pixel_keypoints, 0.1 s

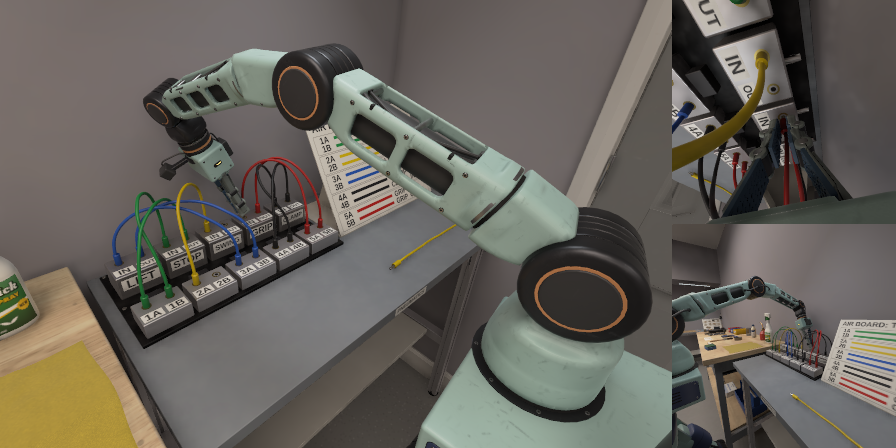R -231 -43 865, 25 64 73, -70 -40 59, 11. Base. Camera 518, 4 -85 -52

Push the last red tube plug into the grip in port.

R379425508406481510402477502 B500500500
